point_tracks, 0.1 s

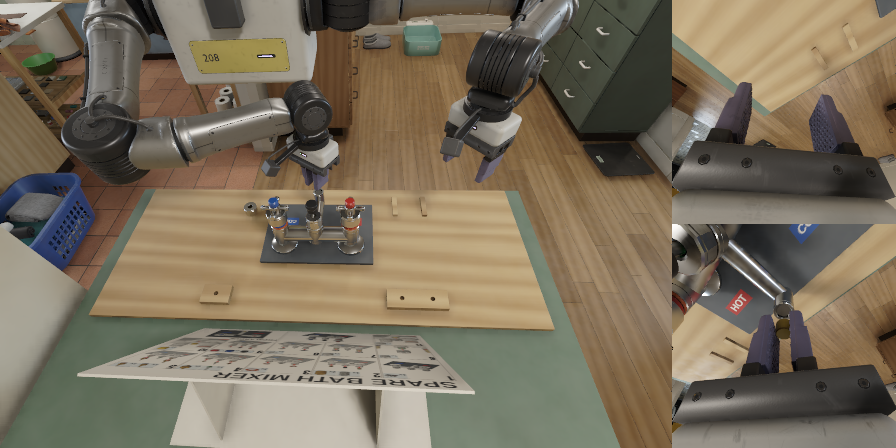R -43 -98 725, 4 62 78, -79 -46 41, 15. L 234 -110 587, 5 62 78, -61 -60 52, 60. Base. Camera 1485, -5 -62 -78
0: (309.7, 132.0, 0.632)
1: (321.5, 181.1, 0.718)
2: (309.4, 174.7, 0.733)
10: (489.0, 98.6, 0.493)
11: (449.7, 149.7, 0.608)
12: (486.8, 172.7, 0.566)
base: (0.000, 0.000, 0.000)

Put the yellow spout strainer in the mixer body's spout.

0: (309.8, 133.9, 0.636)
1: (320.9, 182.1, 0.723)
2: (310.4, 176.6, 0.736)
10: (488.8, 98.7, 0.493)
11: (449.5, 149.8, 0.608)
12: (486.7, 172.8, 0.566)
